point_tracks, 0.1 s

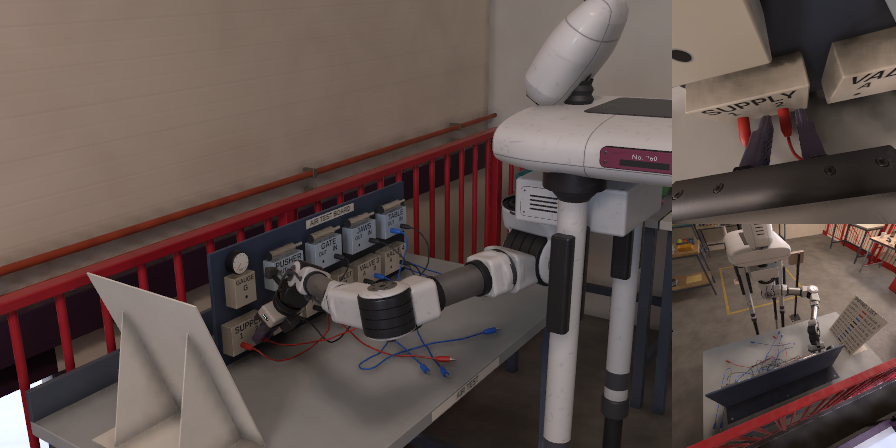R -170 258 1797, -47 64 61, 62 -25 75, 28. Base. Camera 824, -4 -96 -29
0: (284.3, 304.3, 1.725)
1: (254.9, 337.7, 1.780)
2: (269.0, 330.3, 1.815)
base: (0.000, 0.000, 0.000)

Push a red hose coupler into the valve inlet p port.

0: (285.9, 302.3, 1.722)
1: (256.5, 335.6, 1.777)
2: (270.7, 328.3, 1.813)
